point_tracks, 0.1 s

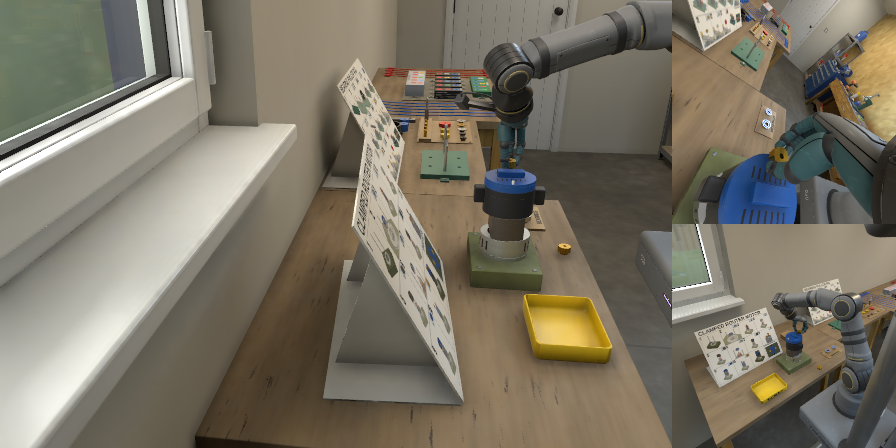R 322 -117 1174, 1 92 40, 52 -35 78, 17, tips 14 24 104, 18 54 105, 3 54 105. Base. Camera 575, -1 -91 -40
0: (514.5, 96.3, 1.125)
1: (504.4, 163.2, 1.159)
2: (510.6, 157.8, 1.188)
3: (0.014, 0.024, 0.104)
4: (0.018, 0.054, 0.105)
5: (0.003, 0.054, 0.105)
base: (0.000, 0.000, 0.000)

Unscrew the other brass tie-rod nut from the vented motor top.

0: (514.5, 96.0, 1.125)
1: (509.6, 162.1, 1.162)
2: (505.9, 158.3, 1.183)
3: (0.014, 0.038, 0.100)
4: (0.018, 0.045, 0.103)
5: (0.003, 0.048, 0.103)
base: (0.000, 0.000, -0.001)
